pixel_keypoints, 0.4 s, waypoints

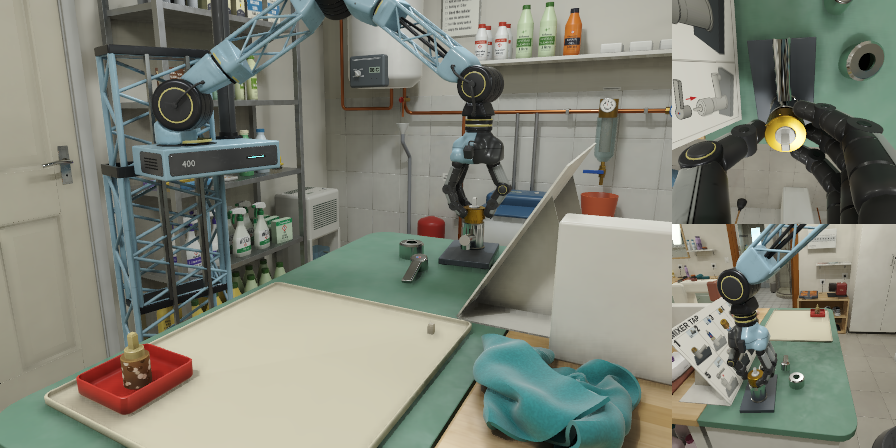R 326 -39 1178, 2 97 23, -86 -10 50, 44, tips 0 -33 176, 30 19 176, 0 35 179, -30 20 177. Camera 1216, -2 -97 -23

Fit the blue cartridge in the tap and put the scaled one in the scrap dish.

R639398500650477502625473497t500499500i500501500m500500500r500501500
